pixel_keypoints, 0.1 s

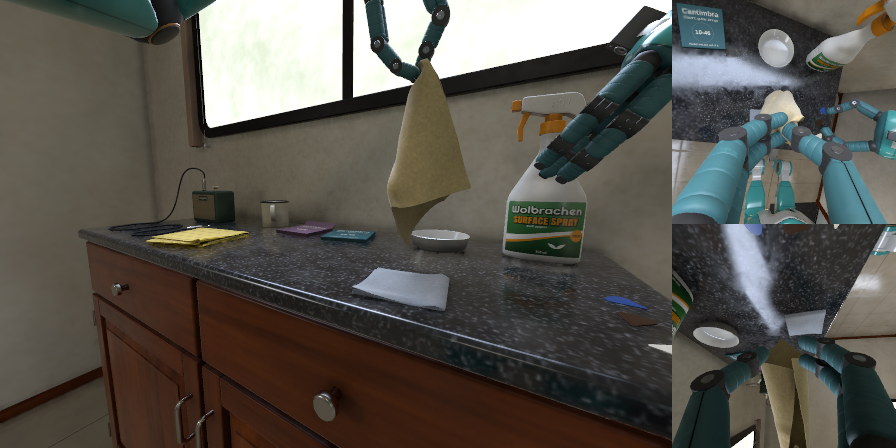R 235 -64 276, -52 74 44, -54 11 -83, 32, tips 0 -25 146, 12 24 146, -12 24 146. L 100 -199 330, 32 90 29, 88 -17 -43, 0, tips 0 5 146, 12 -4 147, -12 -4 146. Head 33 8. Camera 942, 0 -99 -14

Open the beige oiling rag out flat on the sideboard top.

Rt500500500i500500500m500500500 Lt500472482i500522487m500522488
